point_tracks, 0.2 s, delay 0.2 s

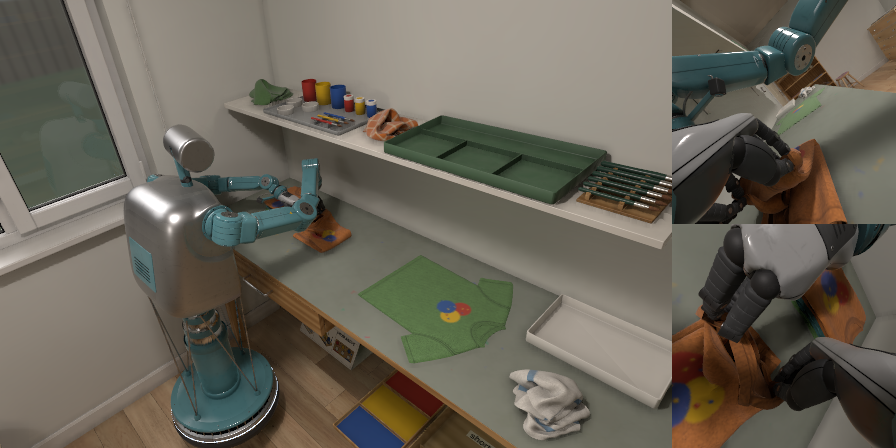R -53 -56 1987, 57 79 23, -52 13 85, 0, tips 16 46 121, 21 58 125, 6 57 125. L -151 -14 1926, 40 90 16, -67 17 72, 0, tips 13 -47 121, 21 -55 125, 1 -54 125. Base. Camera 1875, -9 -85 -52
0: (306.5, 187.9, 1.960)
1: (323.9, 209.8, 1.979)
2: (321.6, 210.5, 1.996)
3: (0.016, 0.046, 0.121)
4: (0.021, 0.058, 0.125)
5: (0.006, 0.057, 0.125)
10: (287.3, 193.6, 1.906)
11: (297.8, 220.0, 1.933)
12: (300.7, 219.2, 1.918)
13: (0.013, -0.047, 0.121)
14: (0.021, -0.055, 0.125)
15: (0.001, -0.054, 0.125)
base: (0.000, 0.000, 0.000)

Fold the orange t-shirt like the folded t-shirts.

0: (300.9, 195.5, 2.002)
1: (322.0, 213.2, 2.004)
2: (320.3, 214.8, 2.021)
3: (0.021, 0.076, 0.104)
4: (0.020, 0.031, 0.112)
5: (0.005, 0.044, 0.119)
10: (284.2, 199.4, 1.951)
11: (296.2, 224.8, 1.964)
12: (298.7, 223.5, 1.949)
13: (0.021, -0.078, 0.102)
14: (0.019, -0.029, 0.111)
15: (0.005, -0.041, 0.118)
